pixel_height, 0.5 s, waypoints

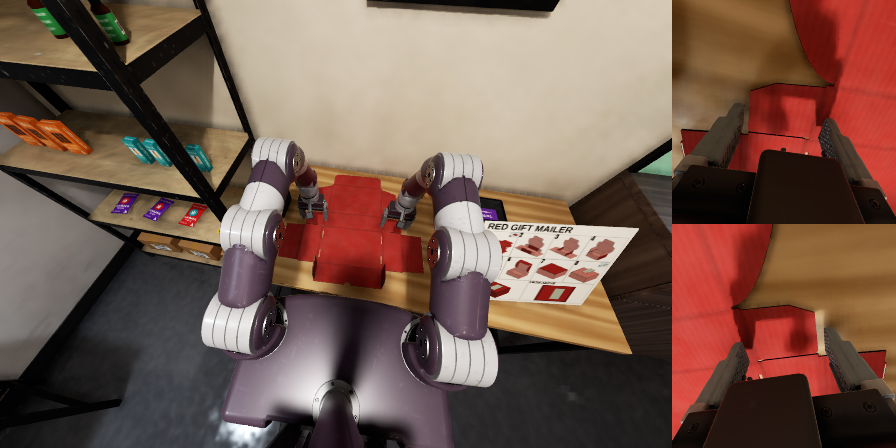R 236 774 482, -6 100 1, 99 6 -13, 84. L -88 775 525, 6 100 0, 99 -6 -14, 84. Base. Camera 801, 0 85 53, 100 0 0

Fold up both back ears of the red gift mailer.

R392225013500500499500 L316216013499499500500 B500500500
